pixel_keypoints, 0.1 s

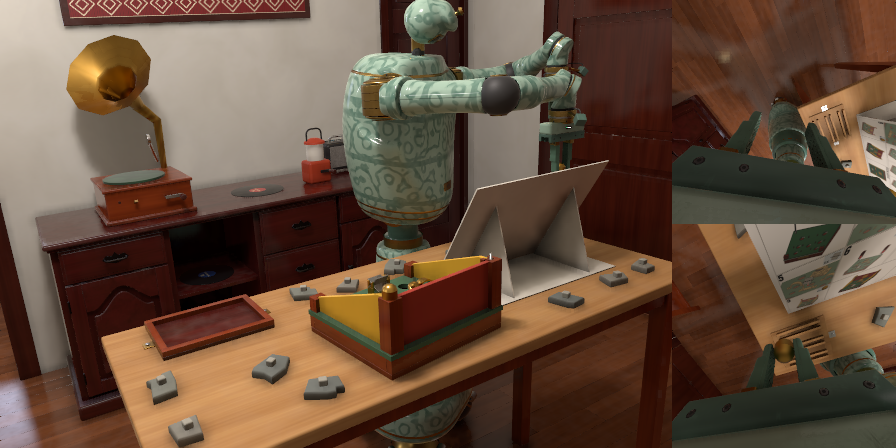R 603 -154 1527, 8 96 28, -92 18 -34, 26. L 692 -342 1803, 6 96 29, -15 29 -95, 62. Base. Camera 555, -6 -96 -29

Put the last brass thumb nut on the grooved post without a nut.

R712341480712409479708411482 L717280500718340500713336500 B500500500
